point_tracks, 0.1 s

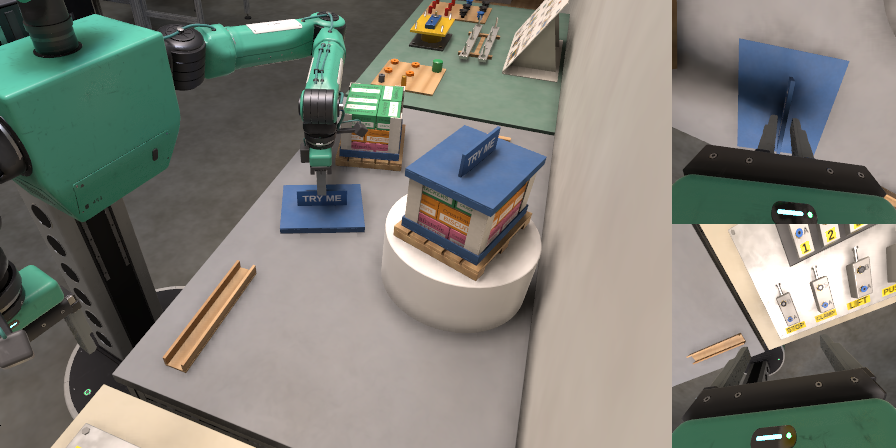R -324 168 542, 0 76 65, -57 54 -62, 103. L -34 -89 1173, 0 75 66, 3 66 -75, 20. Base. Camera 778, 0 -75 -66
0: (-12.1, 305.8, 0.463)
1: (87.6, 338.2, 0.580)
2: (-19.0, 421.4, 0.504)
10: (319.5, 141.8, 1.094)
11: (320.7, 190.6, 1.158)
12: (320.6, 180.5, 1.188)
base: (0.000, 0.000, 0.000)

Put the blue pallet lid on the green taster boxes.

0: (-11.9, 306.0, 0.463)
1: (87.8, 338.5, 0.580)
2: (-18.8, 421.6, 0.503)
10: (319.7, 148.3, 1.105)
11: (320.9, 196.3, 1.169)
12: (320.8, 186.2, 1.199)
